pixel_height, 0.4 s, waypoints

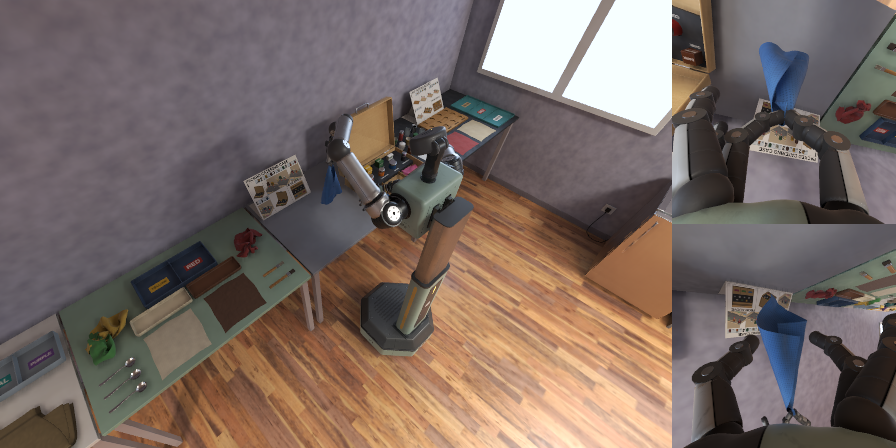R 149 1362 1391, -88 46 10, -13 -2 -99, 58, tips 0 -39 145, 23 102 129, 0 37 146, -23 103 129. L -35 1124 1418, -11 99 8, -56 0 -83, 0, tips 0 8 143, 23 -77 145, 0 -4 144, -23 -77 145. Base. Camera 1618, -1 76 65, 100 1 0

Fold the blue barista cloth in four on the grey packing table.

R358195249501491527501t500500500i500500500m500500500r500500500 L331161503500500500500t500485492i500500500m500524485r500500500
